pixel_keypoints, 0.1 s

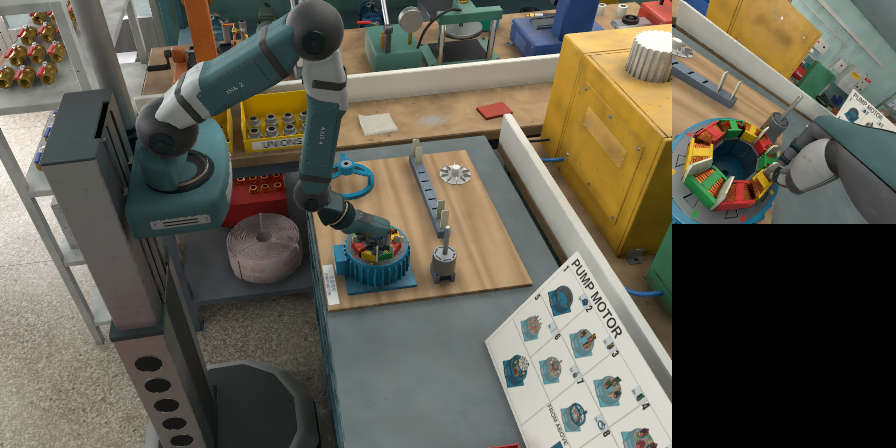R 95 60 1382, 16 67 72, 98 -5 -17, 0, tips 16 39 124, 17 53 125, 6 45 63. Base. Camera 1113, -4 -73 -68

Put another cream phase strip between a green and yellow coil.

R534485501536539501544538501t502508498i501491497m500500500 B500500500
